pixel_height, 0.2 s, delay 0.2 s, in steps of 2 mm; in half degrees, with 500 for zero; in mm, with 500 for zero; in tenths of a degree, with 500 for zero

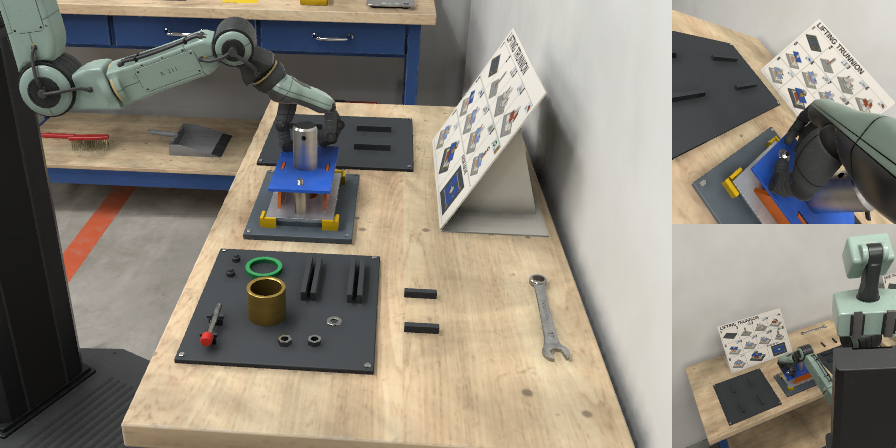R -39 580 1374, 9 100 -5, 96 -7 26, 16, tips 22 31 128, 23 80 131, 8 52 89, -13 48 79. Base. Camera 1512, 1 47 88, 100 -1 0

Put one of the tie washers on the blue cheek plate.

R311146470500500500498t500501500i500498499m500500498r500500499 B500500500
